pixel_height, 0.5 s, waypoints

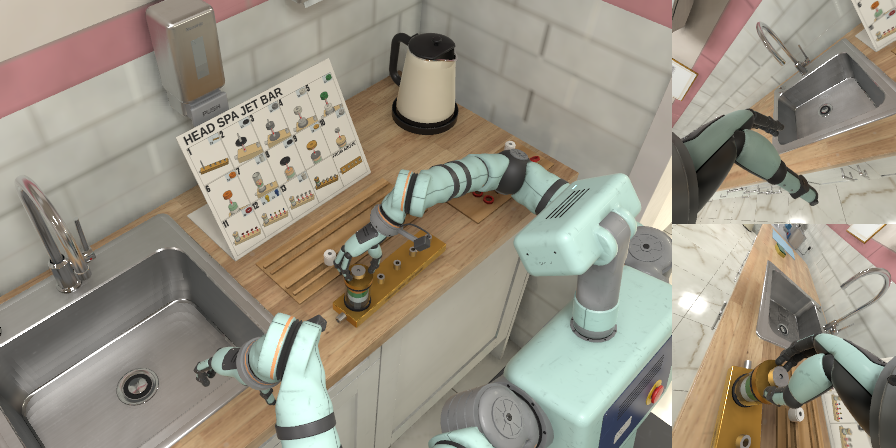R 36 993 800, 1 100 0, -97 1 -22, 32, tips 13 17 104, 21 62 105, 5 63 106. L -148 846 470, -1 100 0, 93 1 -38, 81, tips 13 10 103, 18 -89 104, 3 -90 105. Base. Camera 1118, -1 73 68, 100 1 0

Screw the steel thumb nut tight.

R359270123498375500501t500500500i499500500m500499500 L238387272500500500500 B500500500
